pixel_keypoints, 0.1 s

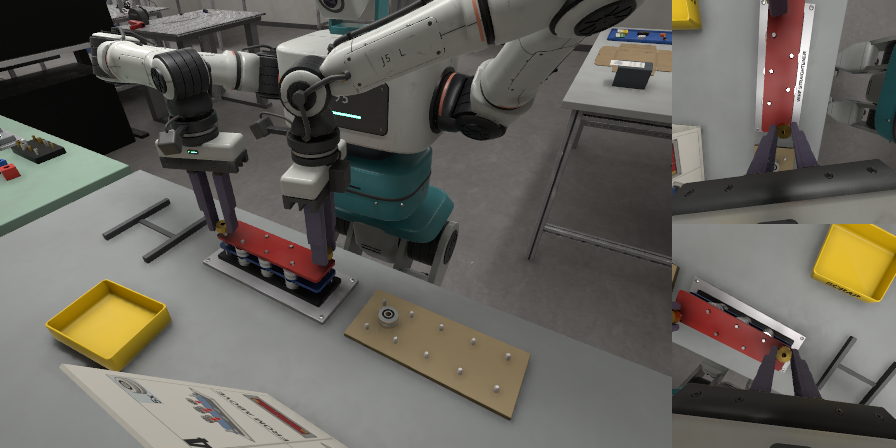R -203 -2 696, 5 80 59, -97 -9 21, 25. L -19 42 624, 5 80 59, 33 -57 75, 25. Base. Camera 492, -5 -80 -60

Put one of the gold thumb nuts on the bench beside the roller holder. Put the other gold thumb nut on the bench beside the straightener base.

R371399497392491501382488494 L482434491491525477486538507 B500500500
